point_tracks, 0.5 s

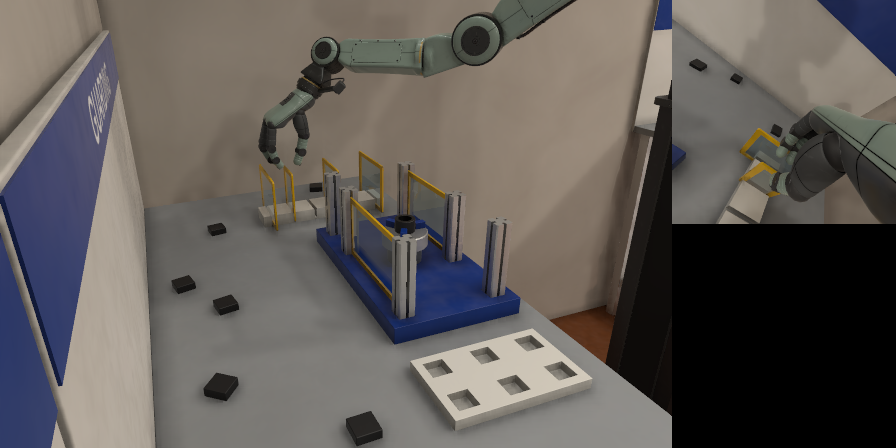R -116 -156 1280, 4 91 41, -94 17 -29, 26, tips 19 34 149, 27 79 150, 5 79 150, -16 79 146. Base. Camera 532, -4 -91 -41
0: (282.9, 109.0, 1.231)
1: (296.2, 157.3, 1.287)
2: (277.7, 160.0, 1.274)
3: (0.019, 0.034, 0.149)
4: (0.027, 0.079, 0.150)
5: (0.005, 0.079, 0.150)
6: (-0.016, 0.079, 0.146)
base: (0.000, 0.000, 0.000)

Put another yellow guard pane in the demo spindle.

0: (284.2, 126.7, 1.248)
1: (297.2, 173.6, 1.304)
2: (278.9, 176.4, 1.291)
6: (-0.016, 0.080, 0.146)
